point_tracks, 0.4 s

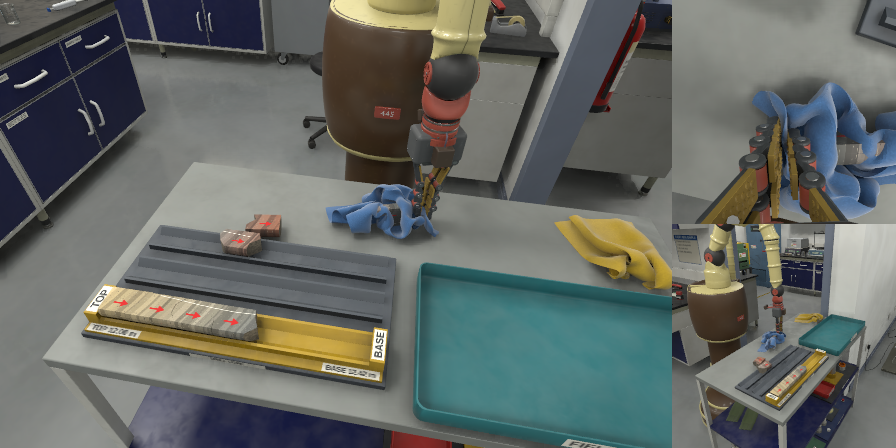R 176 -34 844, -3 75 67, -99 9 -14, 4. Base. Camera 583, 3 -74 -67
0: (432.0, 156.1, 0.764)
1: (426.7, 205.7, 0.846)
2: (415.3, 206.7, 0.842)
base: (0.000, 0.000, 0.000)

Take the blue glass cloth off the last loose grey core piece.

0: (430.4, 134.0, 0.732)
1: (425.0, 187.7, 0.814)
2: (413.3, 188.6, 0.810)
